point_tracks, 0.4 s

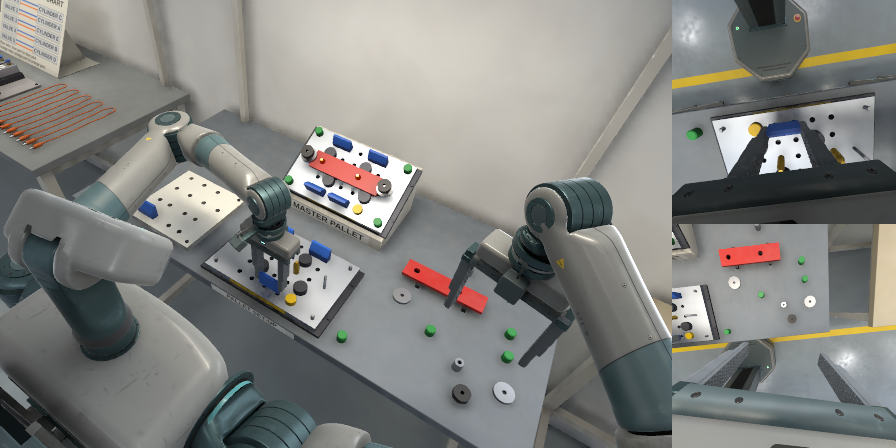R 244 166 653, -9 70 71, 69 55 -46, 128. L -156 131 975, -10 70 71, -85 -43 31, 57. Base. Camera 867, 9 -70 -71
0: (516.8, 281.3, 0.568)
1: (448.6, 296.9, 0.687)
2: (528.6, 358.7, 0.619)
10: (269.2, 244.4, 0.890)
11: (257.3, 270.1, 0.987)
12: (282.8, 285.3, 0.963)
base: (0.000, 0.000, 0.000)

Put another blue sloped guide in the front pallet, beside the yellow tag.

0: (516.7, 281.2, 0.568)
1: (448.5, 296.8, 0.687)
2: (528.5, 358.6, 0.619)
10: (268.3, 245.3, 0.894)
11: (258.2, 271.8, 0.989)
12: (280.3, 284.9, 0.969)
